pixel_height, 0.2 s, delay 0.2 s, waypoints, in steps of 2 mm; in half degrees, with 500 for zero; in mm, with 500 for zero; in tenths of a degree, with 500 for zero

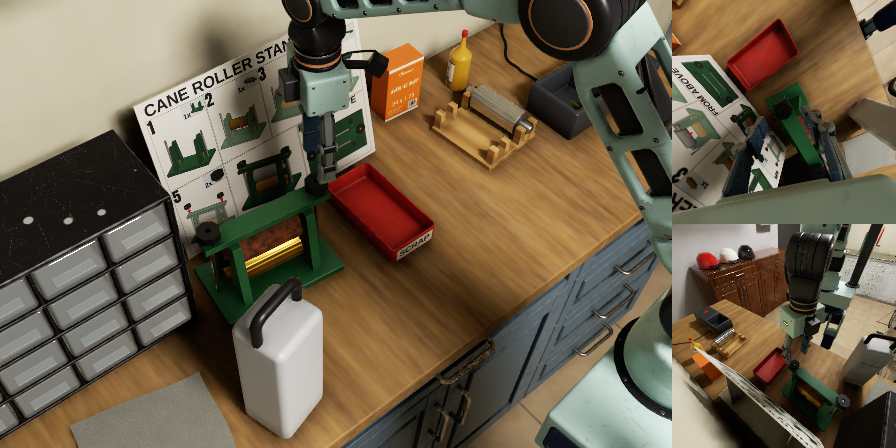R -15 823 806, 0 100 0, 33 0 -94, 61. Base. Camera 1876, 1 77 63, 100 -1 0

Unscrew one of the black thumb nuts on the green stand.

R316161517501516500500 B500500500
